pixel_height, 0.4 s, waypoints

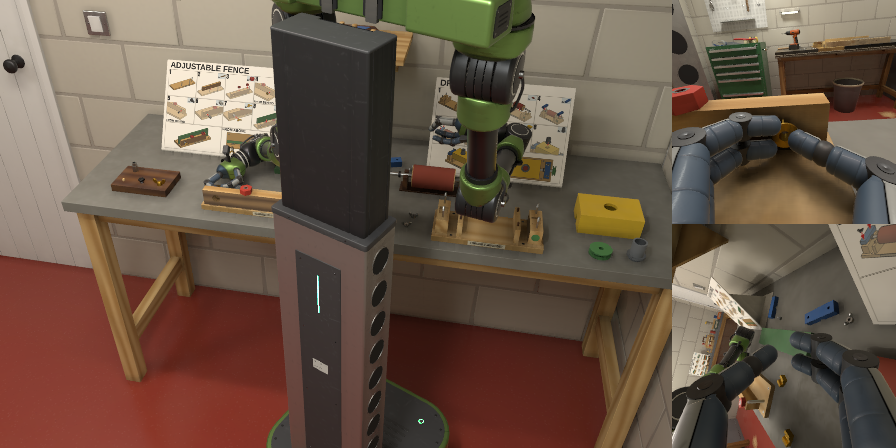R 287 907 1688, -70 40 59, 59 79 17, 11, tips 0 -15 145, 12 14 147, -12 14 146. L -351 1056 1601, -18 9 -98, -97 17 19, 7, tips 0 12 129, 12 -11 130, -12 -13 131. Base. Camera 1102, 0 59 81, 100 1 0

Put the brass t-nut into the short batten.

R435131195500500500501t500501500i500500500m500500500 L218191046500500500496t500498500i500502499m500503499 B500500500
